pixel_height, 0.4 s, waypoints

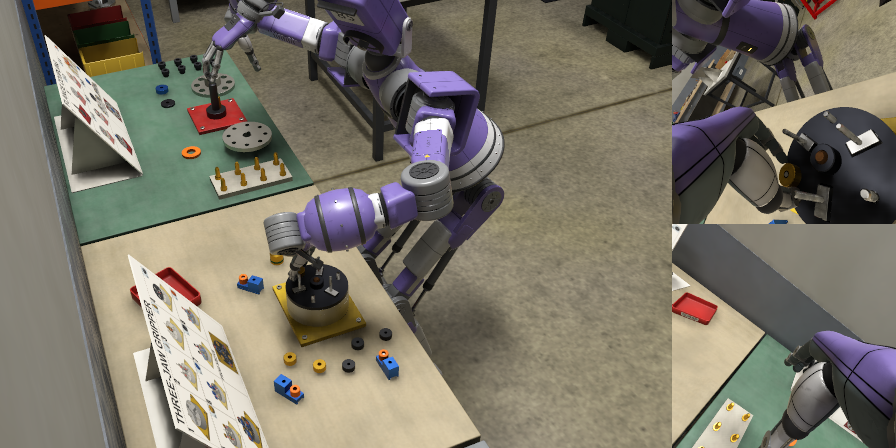R -267 880 1647, 0 100 0, -90 0 -43, 96, tips 15 -12 123, 21 106 124, 4 106 125, -13 107 122. L -106 1121 1206, -22 97 11, -43 0 -90, 20, tips 15 -22 124, 15 -71 126, 6 -43 74, -10 -40 66. Base. Camera 1211, -1 64 77, 100 2 0

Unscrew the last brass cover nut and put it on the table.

R233072331 L298268089500499500493t500495500i500506500m500500500r500500499 B500500500
